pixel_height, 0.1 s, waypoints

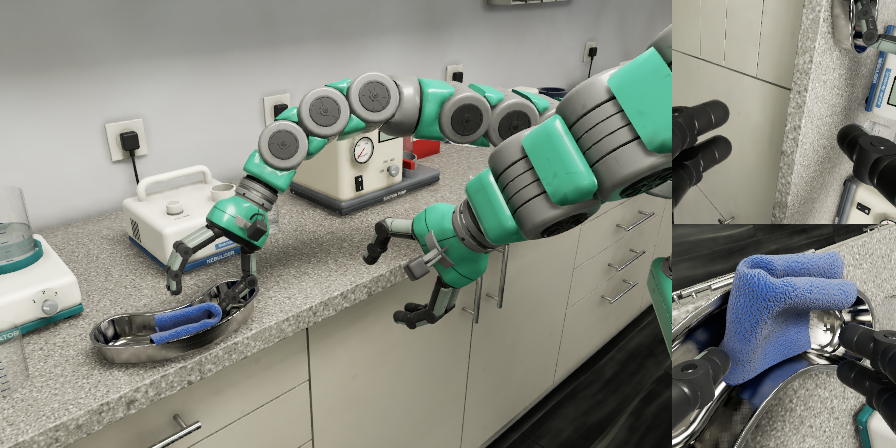R -202 402 667, -49 75 -45, -71 -64 -29, 62, tips 0 -40 146, 12 39 147, -12 39 147. L 60 340 579, -51 71 48, -52 -70 48, 62, tips 0 40 145, 12 -39 147, -12 -39 147. Camera 473, -1 41 91, 100 2 0

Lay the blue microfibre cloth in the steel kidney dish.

R201290072500500500501t500500500i500500499m500500500 L390282133500500500501t500500500i500499500m500499500
